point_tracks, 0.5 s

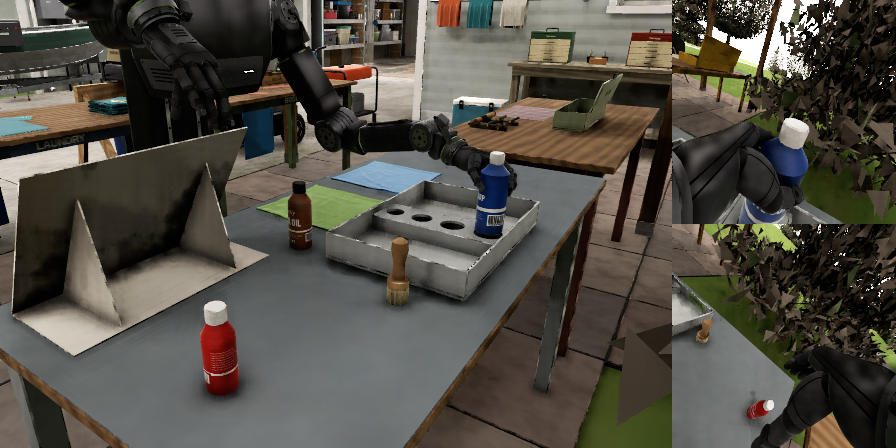R -180 -143 674, 0 93 38, 82 22 -53, 81, tips 13 -10 103, 18 89 104, 3 89 105, -11 90 102, -24 88 86. L 315 -76 1010, 6 77 -63, -100 6 -3, 42, tips 12 -14 104, 17 -68 105, 4 -70 105, -10 -72 102, -23 -68 92. Base. Camera 1260, 0 -93 -37
0: (189.4, 17.3, 0.629)
1: (174.4, 111.2, 0.701)
2: (225.6, 119.3, 0.647)
3: (0.013, -0.010, 0.103)
4: (0.018, 0.089, 0.104)
5: (0.003, 0.089, 0.105)
6: (-0.011, 0.090, 0.102)
7: (-0.024, 0.088, 0.086)
10: (479.1, 144.0, 1.086)
11: (478.3, 185.7, 1.009)
12: (509.3, 183.8, 1.011)
13: (0.012, -0.014, 0.104)
14: (0.017, -0.068, 0.105)
15: (0.004, -0.070, 0.105)
16: (-0.010, -0.072, 0.102)
17: (-0.023, -0.068, 0.092)
base: (0.000, 0.000, 0.000)

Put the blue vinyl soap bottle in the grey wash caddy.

0: (189.2, 17.3, 0.629)
1: (174.2, 111.2, 0.701)
2: (225.4, 119.2, 0.647)
10: (478.3, 153.6, 1.095)
11: (481.1, 195.5, 1.018)
12: (504.6, 194.1, 1.020)
13: (0.016, -0.056, 0.086)
14: (0.017, -0.046, 0.101)
15: (0.004, -0.055, 0.101)
16: (-0.010, -0.065, 0.101)
17: (-0.022, -0.066, 0.092)
